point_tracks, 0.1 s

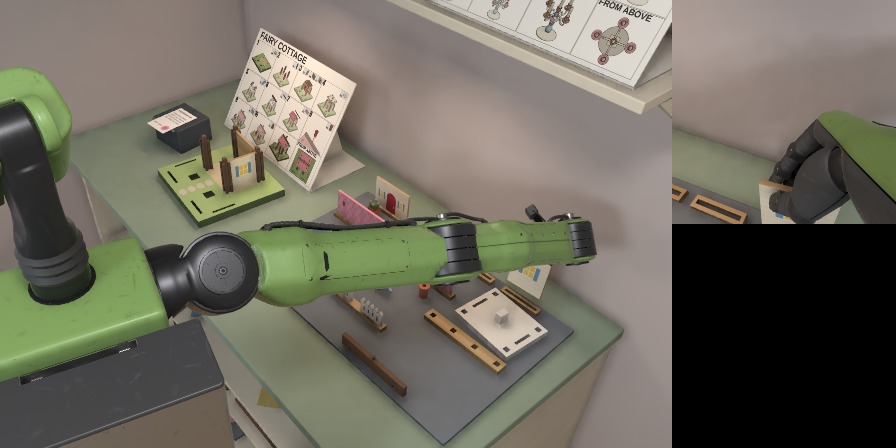R 388 62 1337, -42 43 80, 72 -38 58, 1, tips 15 37 124, 23 53 126, 7 53 125, -10 42 56. Base. Camera 1859, 1 -77 -64
0: (567.9, 228.2, 1.241)
1: (523.7, 255.6, 1.331)
2: (529.4, 251.4, 1.343)
3: (0.015, 0.037, 0.124)
4: (0.023, 0.053, 0.126)
5: (0.007, 0.053, 0.125)
6: (-0.010, 0.042, 0.056)
base: (0.000, 0.000, 0.000)

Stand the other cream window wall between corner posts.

0: (568.3, 226.8, 1.239)
1: (523.9, 254.5, 1.328)
2: (529.3, 250.4, 1.340)
3: (0.017, 0.053, 0.118)
4: (0.021, 0.045, 0.122)
5: (0.006, 0.046, 0.121)
